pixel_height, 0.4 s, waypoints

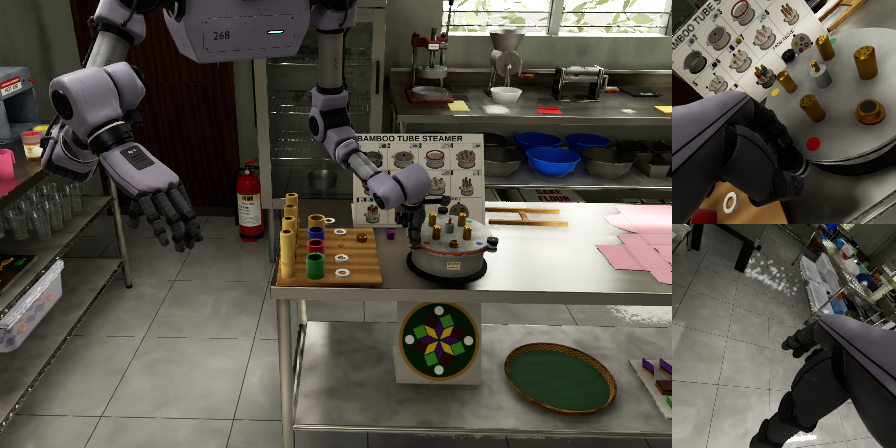R -265 392 812, 0 100 0, 89 0 -45, 96, tips 15 -12 123, 26 105 124, 5 106 125, -16 106 122, -40 102 103. L 209 688 1378, 0 100 0, -13 0 -99, 35, tips 15 -21 124, 23 -71 125, 5 -71 126, -11 -40 66, -27 -38 59. Base. Camera 806, 0 43 90, 100 0 0

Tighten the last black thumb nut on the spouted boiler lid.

R162228413t500500500i500500500r500500500 L414237118500560500489t500494500i500505500m500505500r500500499l500500500 B500500500
